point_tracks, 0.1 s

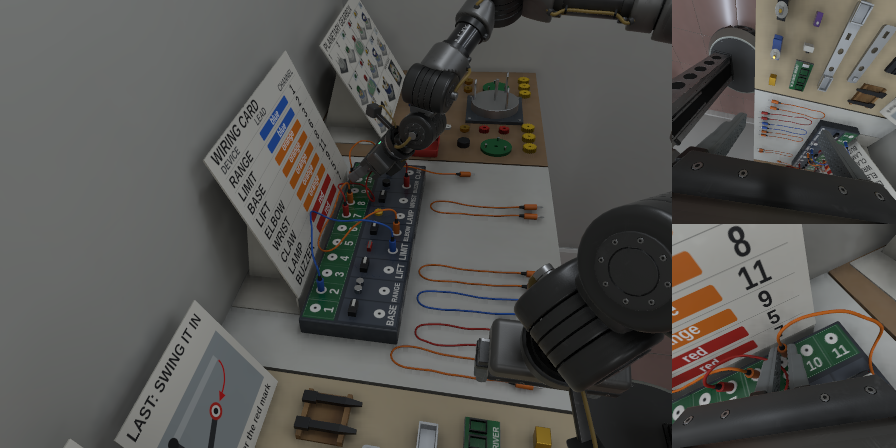R 45 -110 1190, -58 37 73, 46 -59 67, 11. L 210 161 566, 17 44 88, -97 -8 22, 100. Base. Camera 739, -8 -78 -63
0: (391.5, 147.0, 1.103)
1: (352.4, 176.5, 1.179)
2: (358.6, 169.0, 1.200)
10: (559.1, 350.4, 0.460)
11: (476.9, 368.9, 0.579)
12: (598.5, 386.0, 0.552)
base: (0.000, 0.000, 0.000)

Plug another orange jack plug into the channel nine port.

0: (393.0, 151.7, 1.094)
1: (354.6, 179.8, 1.175)
2: (358.6, 174.9, 1.188)
10: (559.3, 350.8, 0.460)
11: (477.1, 369.1, 0.579)
12: (598.7, 386.3, 0.552)
